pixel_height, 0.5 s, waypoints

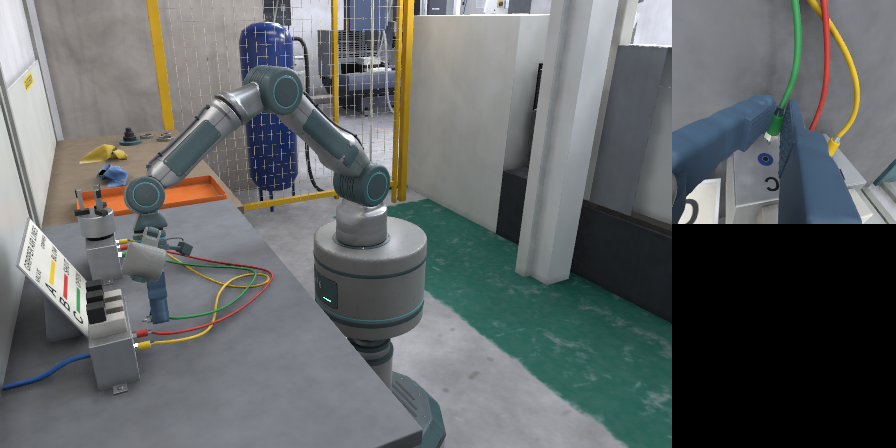R -366 567 895, 10 94 -33, 40 -35 -85, 11. Base. Camera 618, 0 38 93, 100 1 0

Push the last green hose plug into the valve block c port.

R148319052500501501489 B500500500
